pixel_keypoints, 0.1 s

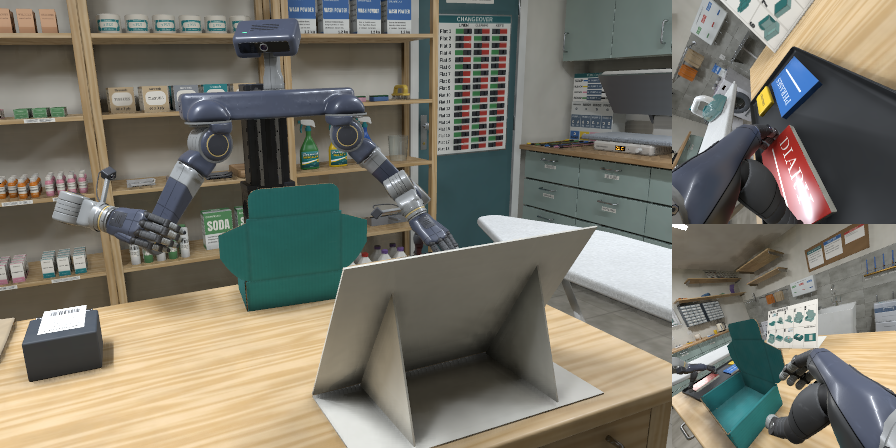R -363 23 1224, 80 39 46, 52 -7 -85, 50, tips 15 14 124, 21 79 126, 4 79 126, -12 80 122, -28 81 110. L 259 112 1443, 24 92 32, -46 -19 87, 96, tips 15 22 118, 21 -114 120, 4 -114 121, -13 -112 119, -28 -106 100. Base. Camera 1347, -3 -97 -25

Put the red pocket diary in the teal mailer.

R287482500t500500500i500500500m500500500r500500500l500500500 L589493498584546498611563498t499485505i500512504m500506501r500506502l500500500 B500500500
